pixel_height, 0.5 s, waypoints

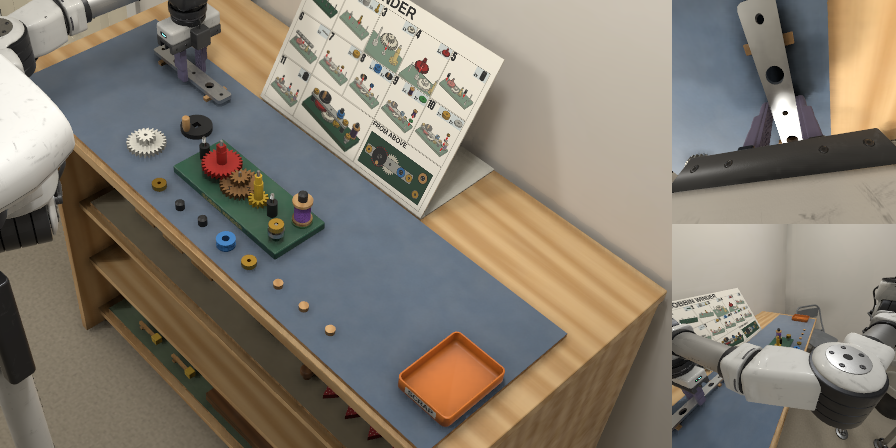R -212 1207 1551, 0 100 0, 73 0 68, 31. Base. Camera 1235, 4 72 69, 100 -5 0

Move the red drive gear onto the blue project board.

R191069029500500500512 B500500500
